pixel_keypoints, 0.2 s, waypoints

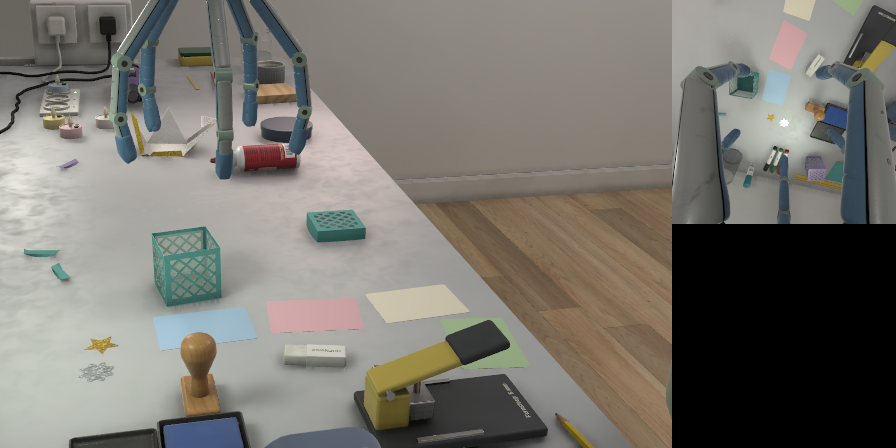R -117 -81 811, -4 92 39, -35 35 -87, 148, tips 0 -83 192, 75 -24 192, 46 64 192, -46 64 192, -75 -24 192. Camera 1212, 3 -92 -39

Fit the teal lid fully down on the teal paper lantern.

R404182557430336545377400566t500507500i490503500m494491500r506491500l510503500
